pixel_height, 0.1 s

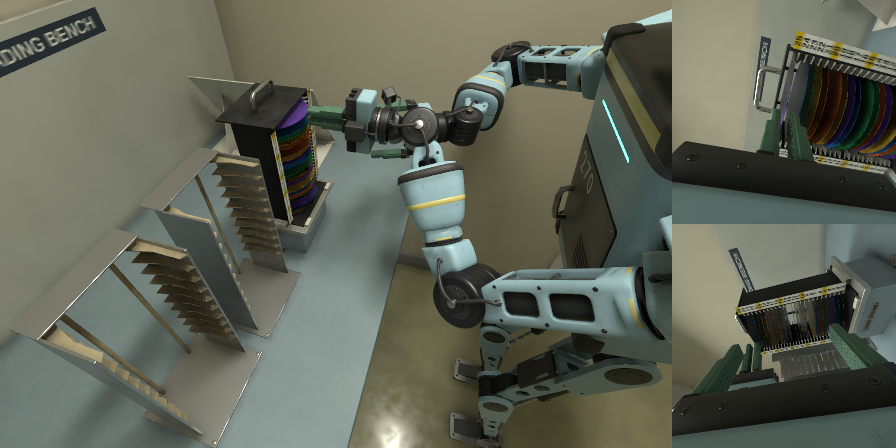R 77 434 695, -100 0 -6, 0 100 1, 110. L -58 339 613, -95 0 32, 0 100 0, 10. Base. Camera 694, -3 73 68, 100 4 0

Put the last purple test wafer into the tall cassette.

R376132260 L315115355 B500500500
